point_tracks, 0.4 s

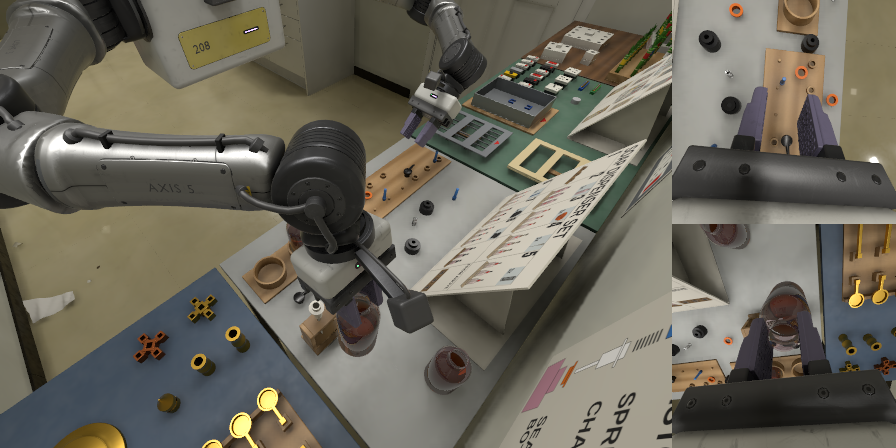R 25 91 363, 21 75 62, -72 55 -42, 27. L 180 -202 700, -52 81 28, -64 -59 50, 32. Base. Camera 608, -3 -63 -78
0: (335.0, 223.6, 0.288)
1: (369.8, 286.9, 0.372)
2: (342.2, 312.8, 0.353)
10: (446.1, 86.0, 0.666)
11: (404.9, 129.9, 0.713)
12: (422.4, 140.1, 0.687)
base: (0.000, 0.000, 0.000)

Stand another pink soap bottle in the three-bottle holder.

0: (266.5, 162.2, 0.323)
1: (304.6, 238.3, 0.403)
2: (292.8, 247.1, 0.394)
10: (445.9, 85.9, 0.666)
11: (404.7, 129.8, 0.713)
12: (422.2, 139.9, 0.687)
